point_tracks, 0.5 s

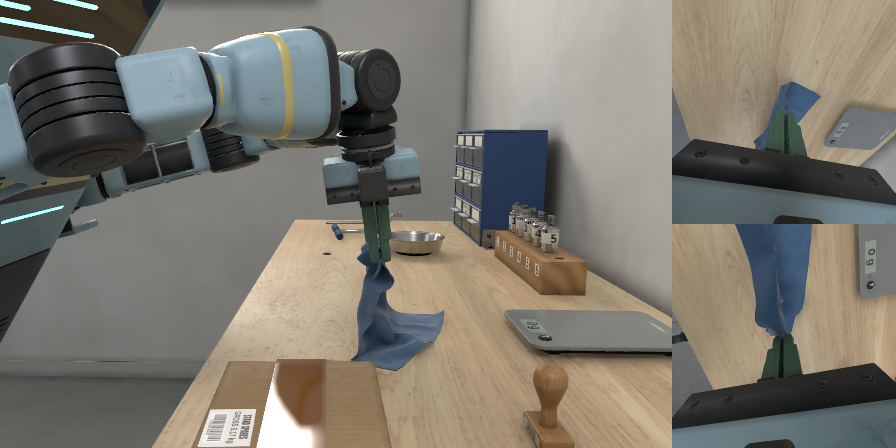R 54 34 762, 13 95 29, 99 -12 -4, 3. L 61 5 966, 12 99 0, 99 -12 -3, 3. Camera 286, 1 -99 -15
0: (367.8, 155.7, 0.727)
1: (369.8, 251.5, 0.762)
2: (387.8, 249.2, 0.762)
10: (364.5, 150.5, 0.966)
11: (381.0, 225.2, 0.966)
12: (366.8, 227.0, 0.966)

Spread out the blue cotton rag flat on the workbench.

0: (315.4, 214.6, 0.743)
1: (307.0, 307.1, 0.774)
2: (327.7, 307.0, 0.773)
10: (325.3, 196.1, 0.972)
11: (333.6, 271.5, 0.977)
12: (317.8, 271.5, 0.977)
